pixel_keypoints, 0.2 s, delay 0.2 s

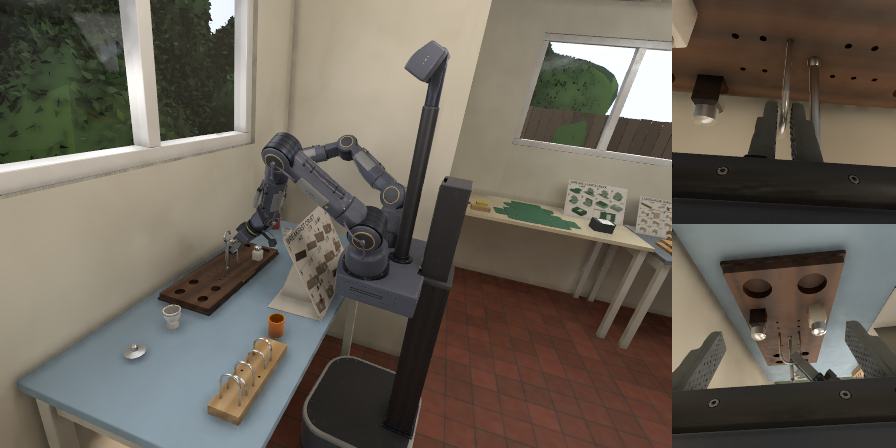R -309 -74 1534, -27 94 -21, 95 21 -24, 107. L -388 94 1314, -67 60 44, -31 32 -90, 11. Base. Camera 721, 11 -92 -37

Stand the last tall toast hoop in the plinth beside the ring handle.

R439438500 L420502490400532490405528490 B500500500
